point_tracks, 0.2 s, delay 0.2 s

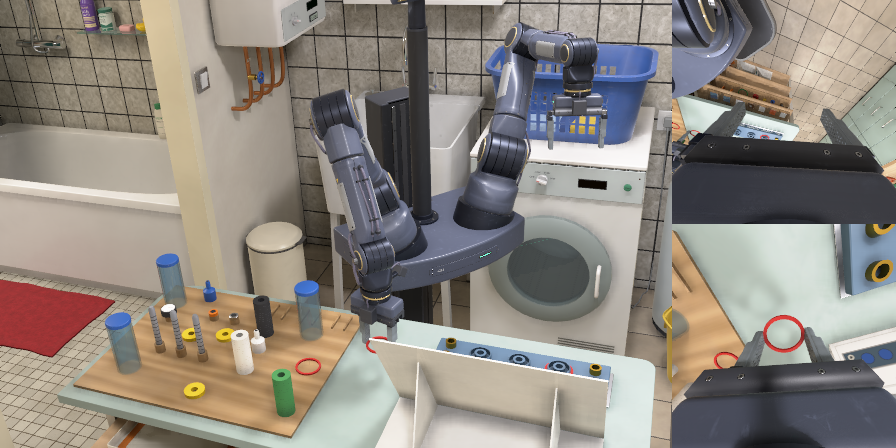R 96 264 1734, 7 88 47, 81 22 -54, 58. L 597 -200 1927, 5 96 28, 99 -1 -14, 110. Base. Camera 1125, -8 -88 -47
0: (375.5, 295.9, 1.678)
1: (363.5, 335.5, 1.755)
2: (392.6, 346.2, 1.712)
10: (576.4, 94.4, 1.893)
11: (601.8, 142.1, 1.918)
12: (547.9, 143.5, 1.937)
base: (0.000, 0.000, 0.000)

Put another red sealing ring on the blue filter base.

0: (422.6, 290.5, 1.668)
1: (411.0, 330.5, 1.745)
2: (437.2, 341.3, 1.702)
